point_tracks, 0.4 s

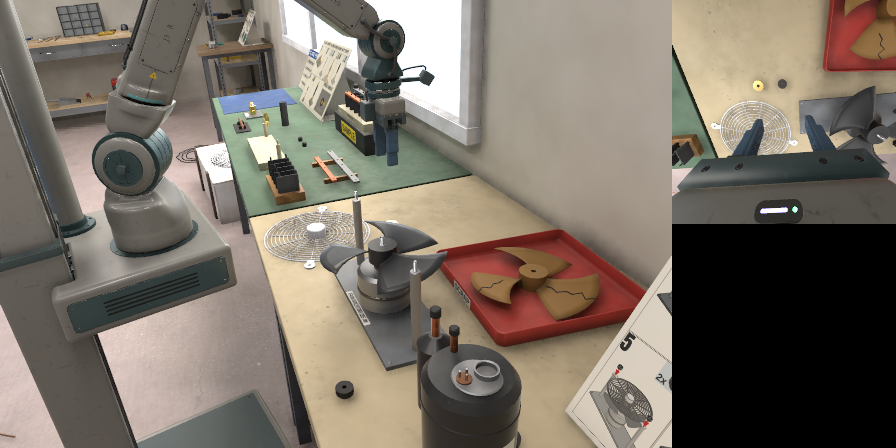R 102 -141 1064, 8 90 44, 27 40 -88, 59. Camera 560, -8 -89 -44
0: (382.6, 94.4, 1.012)
1: (378.7, 148.2, 1.099)
2: (392.3, 159.3, 1.030)

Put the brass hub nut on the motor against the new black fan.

0: (385.1, 111.6, 1.099)
1: (381.2, 160.0, 1.187)
2: (394.0, 171.2, 1.118)
